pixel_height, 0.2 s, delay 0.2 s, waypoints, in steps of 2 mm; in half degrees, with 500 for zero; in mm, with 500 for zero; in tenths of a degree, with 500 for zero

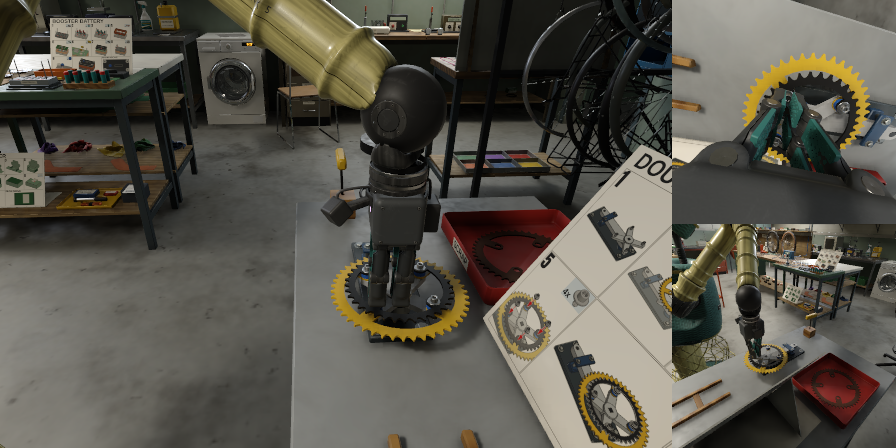R 69 343 447, 0 100 1, 0 -1 100, 8. Base. Camera 1312, 0 48 87, 100 0 0

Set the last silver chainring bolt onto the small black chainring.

R385293485499585501499 B500500500
